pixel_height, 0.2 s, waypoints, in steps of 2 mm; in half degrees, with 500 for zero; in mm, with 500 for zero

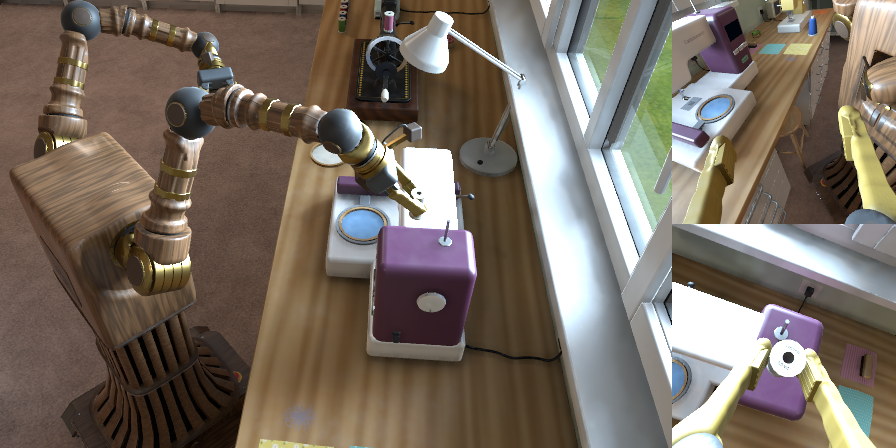R 142 760 813, 66 75 2, 3 1 -100, 27. L -279 896 1279, 32 39 -86, -92 -8 -38, 100. Camera 1954, 0 71 70, 100 0 0

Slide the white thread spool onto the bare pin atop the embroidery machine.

R420199597500500500483 L225112529500500500500
